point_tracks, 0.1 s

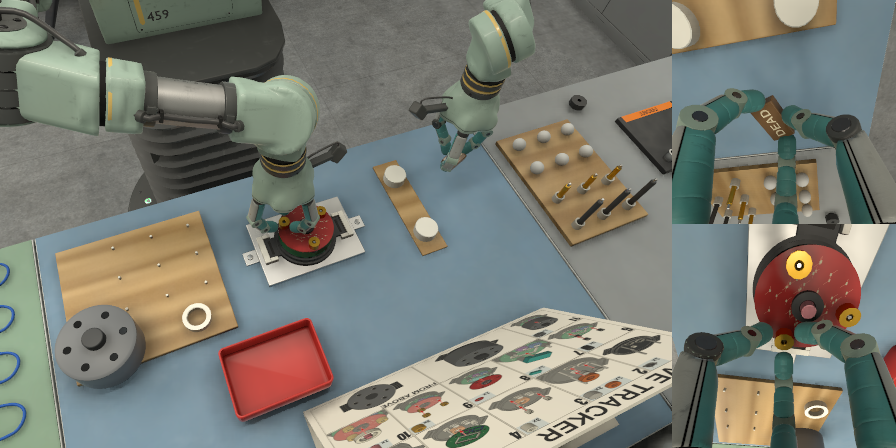R -82 -7 761, -9 51 86, 5 86 -51, 23, tips 0 -20 147, 17 10 147, -17 10 146. L 201 -128 841, -8 51 86, -69 -64 32, 26, tips 0 7 146, 27 -12 148, -26 -11 148. Base. Camera 721, 8 -51 -86
0: (282.4, 173.3, 0.659)
1: (283.1, 207.0, 0.772)
2: (282.9, 230.4, 0.750)
3: (0.000, -0.020, 0.147)
4: (0.017, 0.010, 0.147)
5: (-0.017, 0.010, 0.146)
10: (472.0, 99.9, 0.738)
11: (439.8, 142.1, 0.849)
12: (460.3, 157.9, 0.834)
13: (0.000, 0.007, 0.146)
14: (0.027, -0.012, 0.148)
15: (-0.026, -0.011, 0.148)
base: (0.000, 0.000, 0.000)

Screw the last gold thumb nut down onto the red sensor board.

0: (281.9, 174.8, 0.661)
1: (282.5, 208.1, 0.775)
2: (282.7, 231.5, 0.753)
3: (0.000, -0.019, 0.147)
4: (0.017, 0.009, 0.147)
10: (472.1, 99.9, 0.738)
11: (443.1, 144.6, 0.846)
12: (456.9, 155.3, 0.836)
13: (0.001, 0.005, 0.145)
14: (0.006, -0.007, 0.140)
15: (-0.005, -0.006, 0.140)
